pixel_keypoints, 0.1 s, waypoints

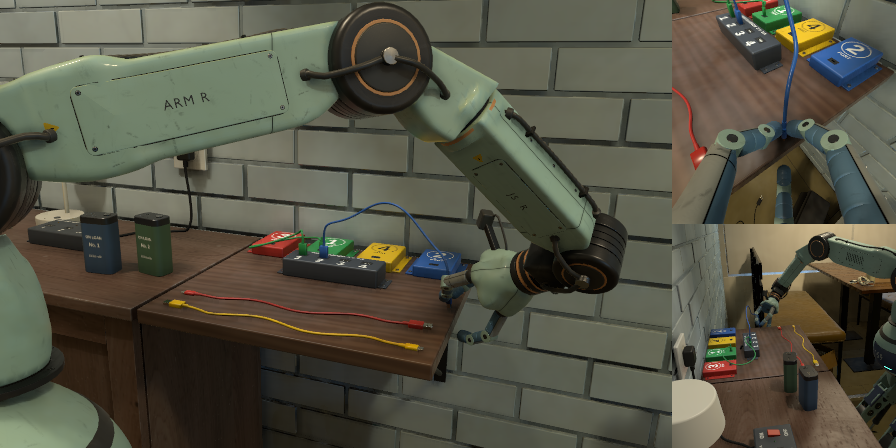R 180 113 890, -48 32 82, 86 35 37, 37, tips 0 -10 147, 10 5 148, -50 29 147. Base. Camera 1159, 1 -97 -26

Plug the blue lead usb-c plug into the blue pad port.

R671577499602602499629618496t500502500i497497498m500500500 B499500500
